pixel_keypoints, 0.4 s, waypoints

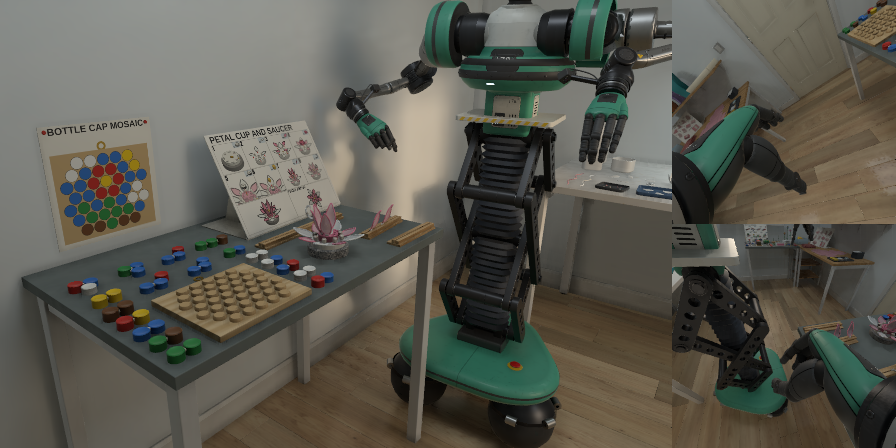R 185 -255 1660, 54 73 42, 33 27 -90, 14, tips 15 26 124, 15 67 126, 6 43 74, -10 40 66, -22 39 59. L 528 -142 1041, -8 98 20, 53 -13 84, 96, tips 15 12 123, 21 -106 124, 4 -106 125, -13 -107 122, -28 -104 102. Base. Camera 476, 1 -95 -32

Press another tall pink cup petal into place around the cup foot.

R548347439555400442559402448t500502500i500495499m500500499r500500499l500500499 L761309500 B500500500
